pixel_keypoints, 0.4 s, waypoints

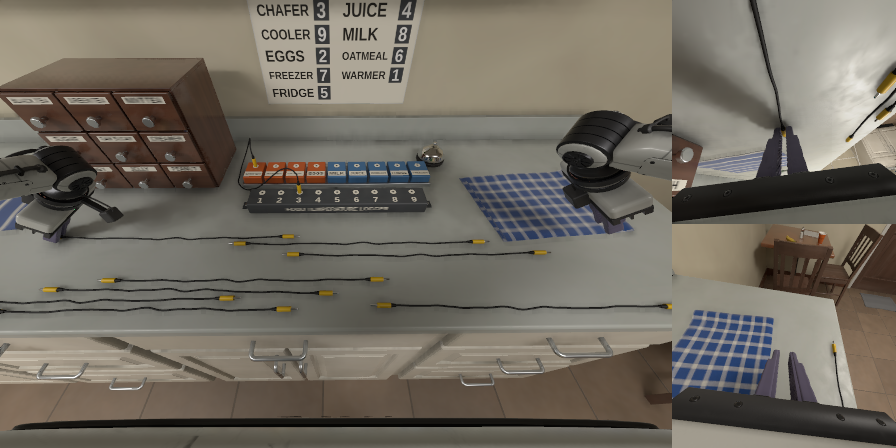R 547 -4 478, 71 44 55, 2 77 -64, 17. L -646 23 547, -71 45 54, 0 77 -64, 8. Base. Head 0 50. Camera 450, 0 -64 -77

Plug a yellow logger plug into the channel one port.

R764449500 L199455399200508426207496416 B500500500
